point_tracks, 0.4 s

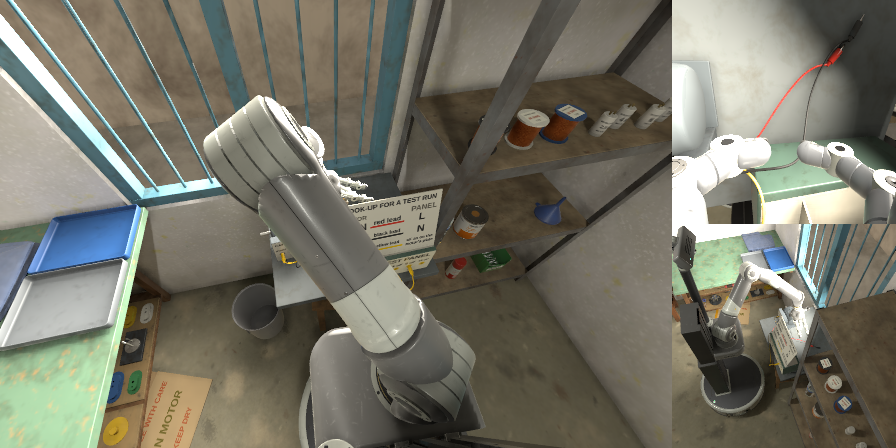R -11 -53 921, 25 51 82, 93 -35 -7, 23, tips 0 -24 158, 30 125 157, 0 22 160, -30 125 157. Base. Camera 870, 0 -58 -81
0: (321.2, 185.4, 0.823)
1: (325.8, 209.6, 0.923)
2: (337.6, 205.1, 0.920)
3: (0.000, -0.024, 0.158)
4: (0.030, 0.125, 0.157)
5: (0.000, 0.022, 0.160)
6: (-0.030, 0.125, 0.157)
base: (0.000, 0.000, 0.000)

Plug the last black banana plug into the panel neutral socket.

0: (344.1, 177.7, 0.910)
1: (342.7, 201.2, 1.009)
2: (354.2, 199.1, 1.006)
4: (0.030, 0.125, 0.156)
